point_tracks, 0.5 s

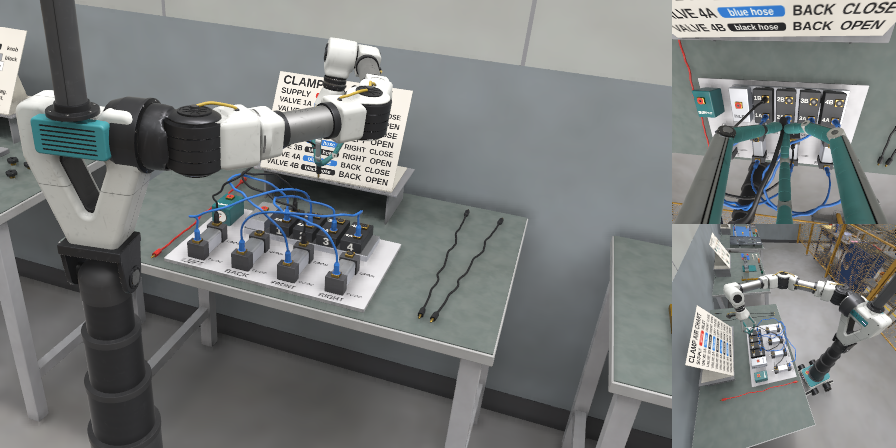R -42 -169 1804, -18 90 40, 66 41 -63, 3, tips 0 -10 199, 5 4 198, -5 5 199. Base. Camera 1803, 5 -87 -48
0: (327.1, 118.1, 1.757)
1: (316.6, 159.2, 1.811)
2: (322.1, 162.1, 1.797)
3: (0.000, -0.010, 0.199)
4: (0.005, 0.004, 0.198)
5: (-0.005, 0.005, 0.199)
base: (0.000, 0.000, 0.000)

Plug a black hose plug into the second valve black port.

0: (326.5, 146.5, 1.795)
1: (316.7, 186.0, 1.849)
2: (321.4, 188.7, 1.836)
3: (0.000, -0.002, 0.197)
4: (-0.001, 0.000, 0.196)
5: (0.001, -0.001, 0.196)
